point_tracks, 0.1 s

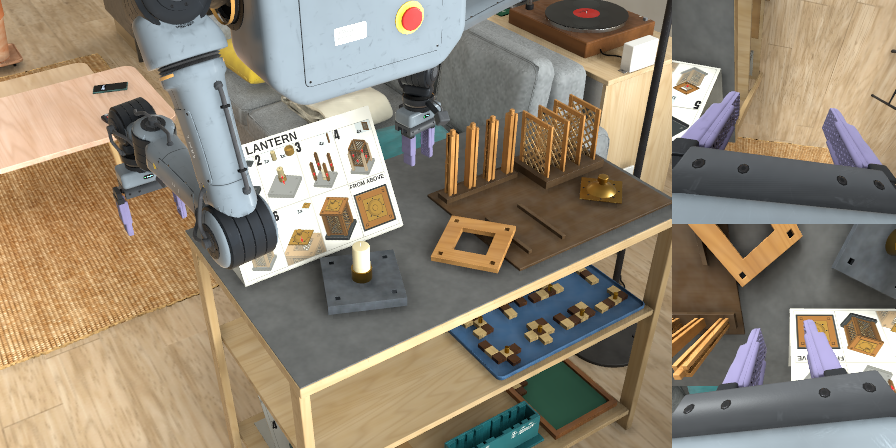R 184 -155 1783, 6 81 59, -77 41 -50, 44. L -343 -11 1510, 5 81 59, -87 32 -36, 94. Base. Camera 1966, -5 -81 -59
0: (417.3, 105.8, 1.712)
1: (427.2, 148.5, 1.798)
2: (406.8, 159.0, 1.767)
10: (142.0, 163.3, 1.440)
11: (125.2, 226.8, 1.489)
12: (182.7, 207.7, 1.531)
base: (0.000, 0.000, 0.000)

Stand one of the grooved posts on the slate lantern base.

0: (427.4, 96.2, 1.735)
1: (437.1, 139.0, 1.820)
2: (416.3, 148.8, 1.790)
10: (142.0, 163.2, 1.440)
11: (125.1, 226.8, 1.489)
12: (182.6, 207.7, 1.531)
